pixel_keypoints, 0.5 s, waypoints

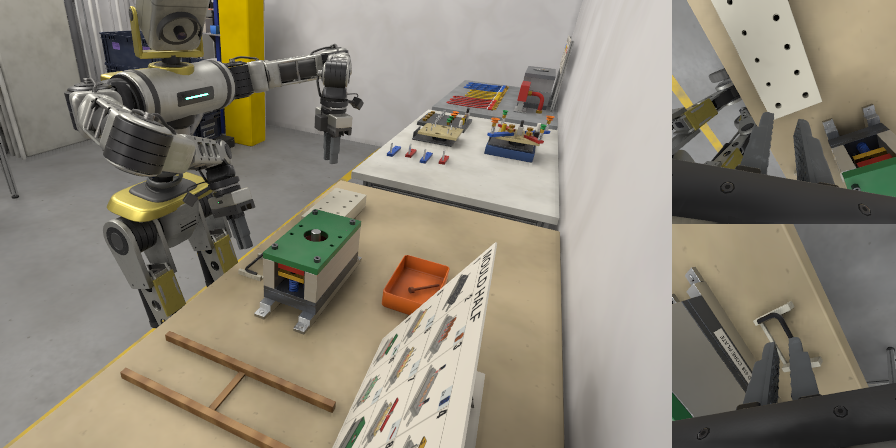R -210 44 992, 29 95 16, -68 9 72, 12. L -14 -176 1136, -7 88 47, 49 44 -75, 22. Base. Camera 1436, 6 -88 -47

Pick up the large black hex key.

R385461499413528512403532506 L497331500 B500500500
